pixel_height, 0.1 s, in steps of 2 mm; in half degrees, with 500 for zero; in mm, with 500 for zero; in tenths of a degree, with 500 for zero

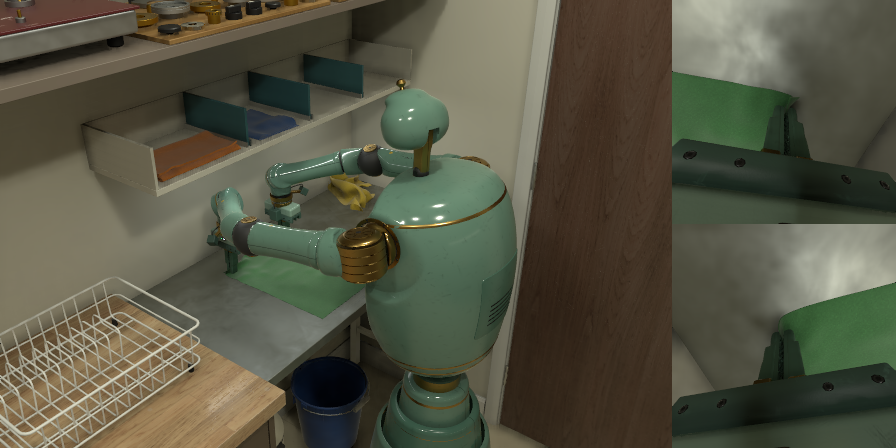R -171 1045 1846, 3 100 2, 79 -1 -61, 3. L -313 1045 1658, -1 100 -3, -79 1 61, 3. Base. Camera 1919, 0 48 88, 100 1 0

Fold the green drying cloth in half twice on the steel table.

R285236435500500500501 L232268436500500500502 B500500500
